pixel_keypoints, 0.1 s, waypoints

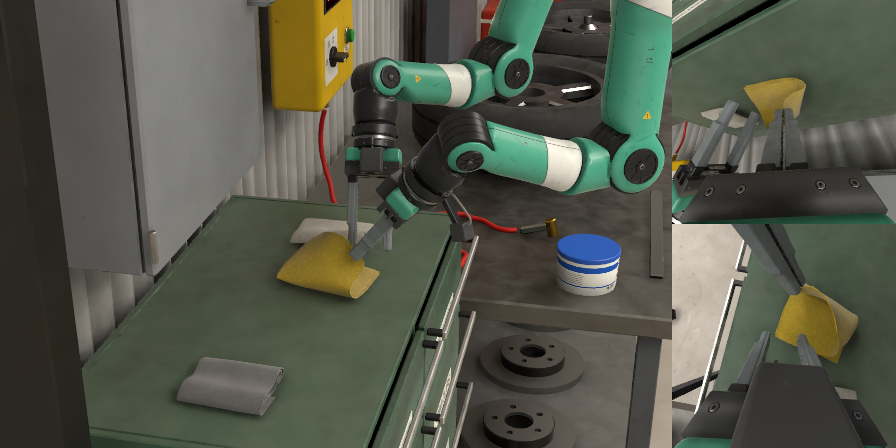R 50 27 1646, -5 99 -12, -99 -3 12, 40. L 35 36 1569, -53 58 62, -52 36 -78, 2. Base. Camera 1693, -2 -91 -41

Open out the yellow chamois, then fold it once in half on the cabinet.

R532419491549542493508539493 L572462501520543500528532502 B500500500
